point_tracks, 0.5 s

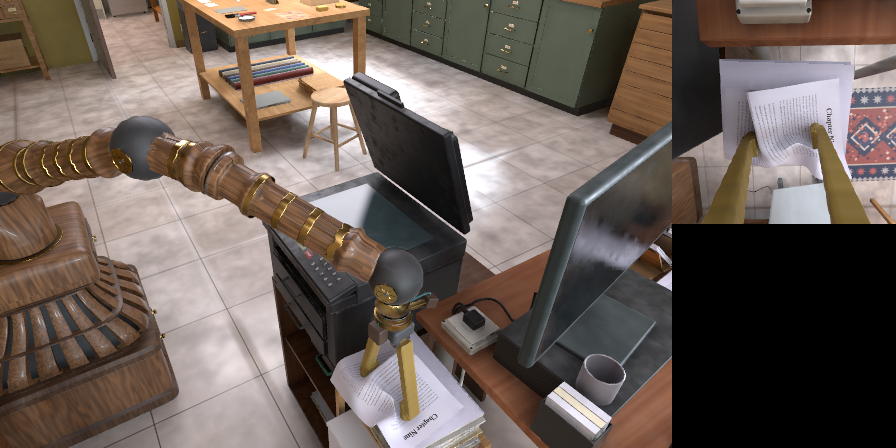R 111 349 1001, 3 81 59, 60 46 -66, 107. Camera 1585, -3 -81 -59
0: (389.8, 351.1, 0.930)
1: (368.3, 368.1, 1.042)
2: (408.4, 409.3, 0.959)

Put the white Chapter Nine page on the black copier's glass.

0: (389.8, 351.5, 0.931)
1: (371.5, 371.5, 1.037)
2: (404.8, 406.1, 0.967)
